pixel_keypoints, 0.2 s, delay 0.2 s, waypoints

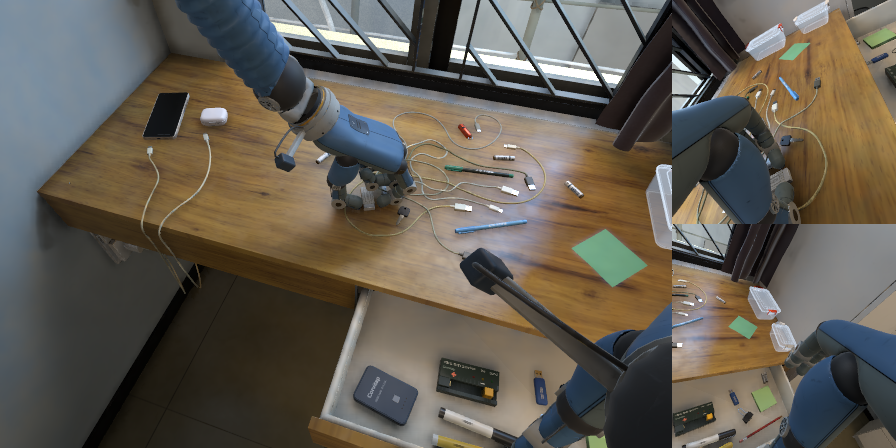R 261 173 417, 2 60 80, 89 -37 25, 154, tips 26 -17 196, 37 167 199, 7 168 200, -22 168 194. L 66 -40 861, 3 60 80, -99 10 -4, 11, tips 30 -48 176, 32 -101 178, 11 -70 119, -18 -65 107. Camera 780, -3 -59 -80

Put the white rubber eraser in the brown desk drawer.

R842700500697830501828703500 L533406503525471502538468502t500499500i500503501m500500501r500500501
